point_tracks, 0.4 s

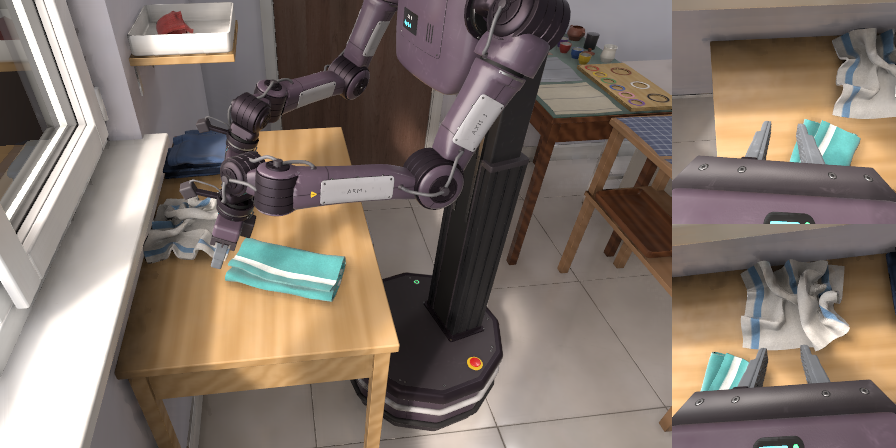R -257 -81 1172, -38 74 56, -11 -63 77, 44. L -232 62 1000, -35 72 60, 2 -63 77, 34. Base. Camera 1577, 0 -77 -64
0: (238.7, 146.1, 1.105)
1: (224.1, 196.6, 1.148)
2: (225.8, 180.7, 1.197)
10: (232.2, 209.6, 0.928)
11: (221.4, 244.9, 1.021)
12: (215.9, 263.3, 0.979)
base: (0.000, 0.000, 0.000)

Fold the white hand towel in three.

0: (238.5, 145.8, 1.106)
1: (224.0, 196.3, 1.149)
2: (225.6, 180.5, 1.198)
10: (232.0, 209.2, 0.929)
11: (221.2, 244.5, 1.022)
12: (215.7, 262.9, 0.980)
base: (-0.027, -0.101, 0.000)
